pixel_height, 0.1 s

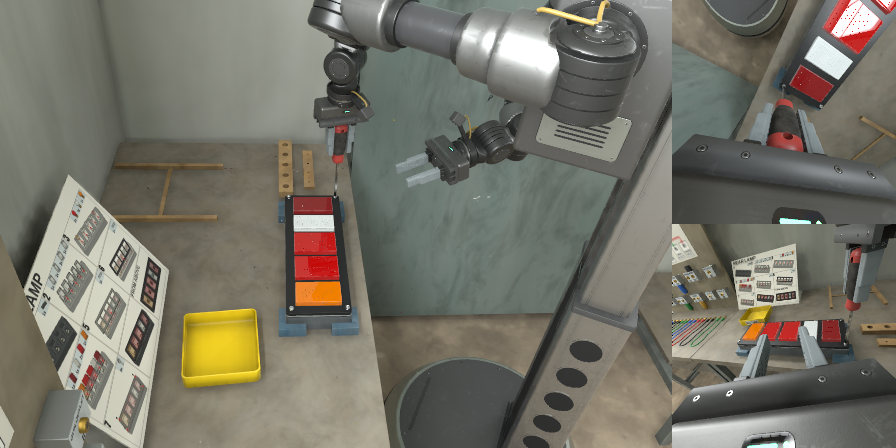R 195 767 1039, -91 20 -36, -36 0 93, 41. L 51 770 1131, 0 100 0, -94 0 -34, 32. Base. Camera 967, 4 66 75, 100 -6 0

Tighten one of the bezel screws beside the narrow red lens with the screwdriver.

R405173200500500500500 L337148193500554499468
